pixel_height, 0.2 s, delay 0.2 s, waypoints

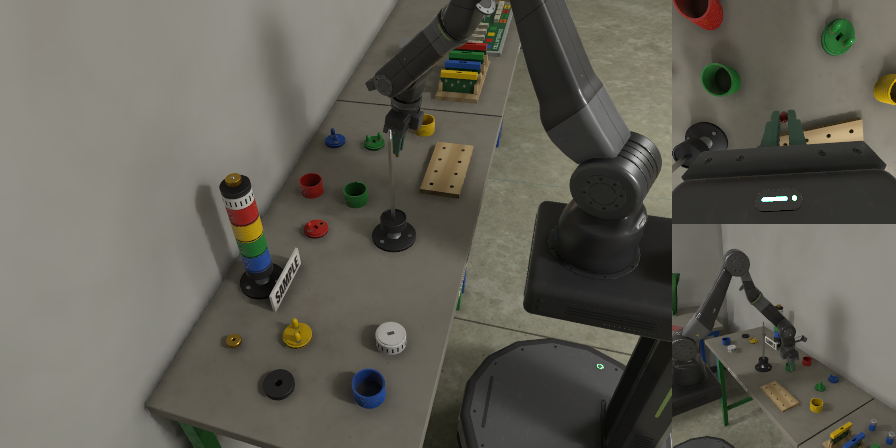R 67 812 1115, -15 98 8, 47 0 88, 11. Base. Camera 911, -7 69 72, 99 10 0

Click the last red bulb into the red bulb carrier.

R382151098500482500489 B500500500
